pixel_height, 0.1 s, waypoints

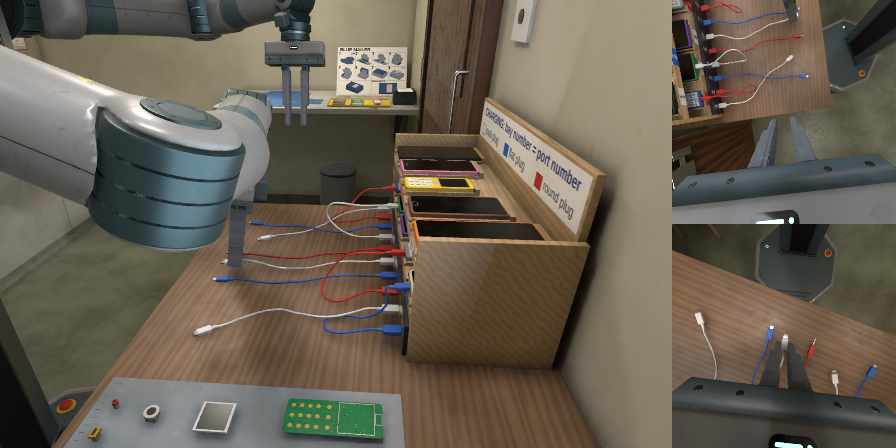R -184 386 635, -17 98 -2, -13 0 99, 11. L -92 207 945, -2 98 -21, -100 0 8, 24. Camera 416, 0 45 89, 100 0 0

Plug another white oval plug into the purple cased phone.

R240246050499478500489 L295119209
